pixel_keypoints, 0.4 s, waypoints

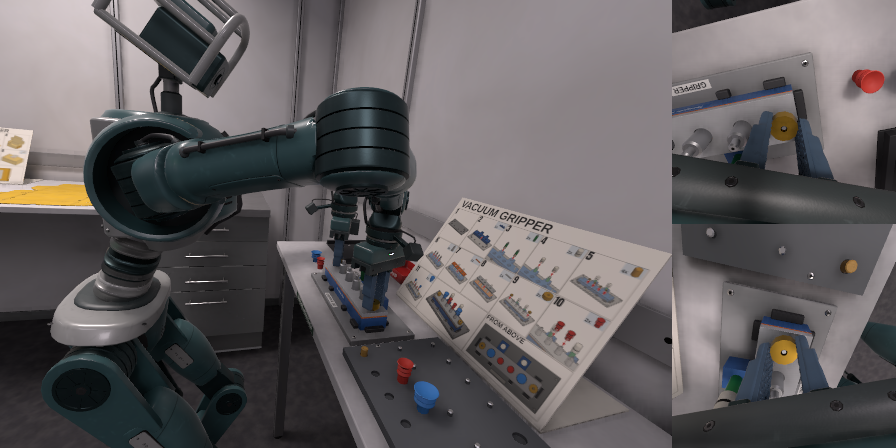R 75 154 635, -11 97 23, -73 8 -68, 25. L 5 95 846, -11 96 24, 13 -23 96, 25. Base. Camera 345, 10 -97 -24

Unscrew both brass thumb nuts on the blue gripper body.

R545528499534607504539620496 L506486498496548488506555512 B500500500
